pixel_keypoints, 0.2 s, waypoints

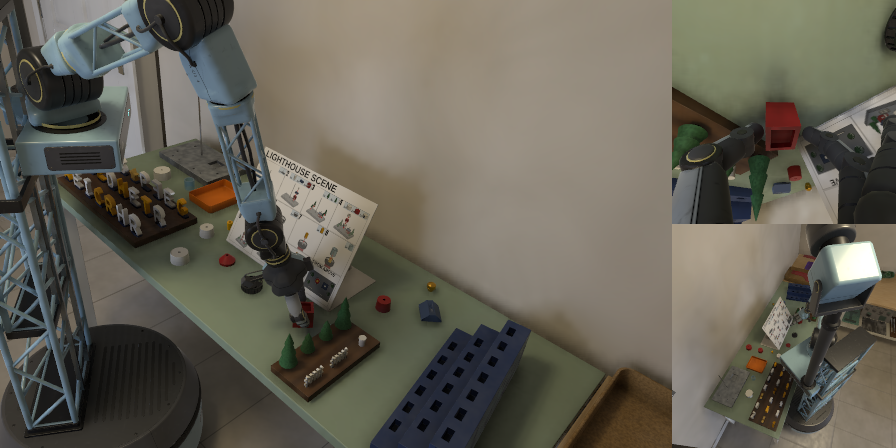R -83 202 1352, 25 71 65, -11 -65 75, 52, tips 0 -40 176, 30 124 157, 0 36 178, -30 124 157. Base. Camera 951, 8 -84 -54

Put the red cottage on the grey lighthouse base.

R450574501466638503464608499t500504500i500501499m500497500r500501499 B500500500
